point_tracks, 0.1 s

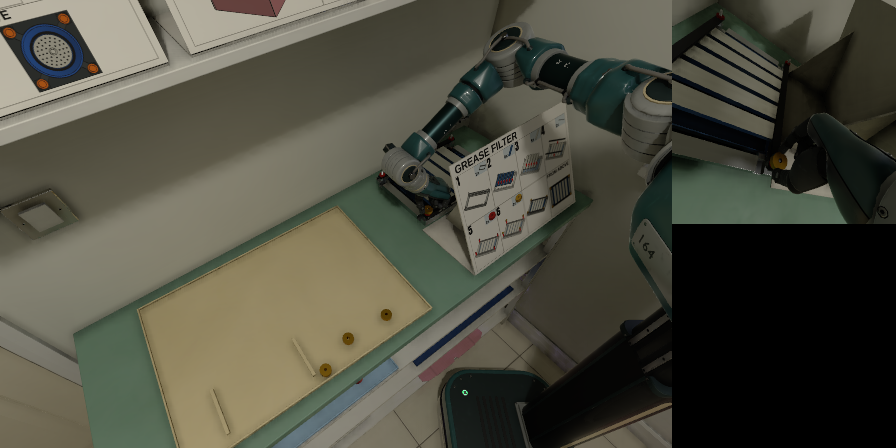R 258 -47 988, 7 65 76, 94 -29 16, 11, tips 12 29 125, 17 65 126, 6 45 70, -10 41 62, -21 41 56. Base. Camera 1649, -7 -65 -76
0: (433.2, 173.9, 0.897)
1: (422.4, 207.9, 0.986)
2: (432.4, 204.7, 0.991)
3: (0.012, 0.029, 0.125)
4: (0.017, 0.065, 0.126)
5: (0.006, 0.045, 0.070)
6: (-0.010, 0.041, 0.062)
7: (-0.021, 0.041, 0.056)
base: (0.000, 0.000, 0.000)

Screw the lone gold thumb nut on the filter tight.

0: (433.3, 173.8, 0.897)
1: (424.2, 207.2, 0.987)
2: (430.6, 205.2, 0.990)
3: (0.016, 0.028, 0.125)
4: (0.015, 0.068, 0.126)
5: (0.006, 0.045, 0.069)
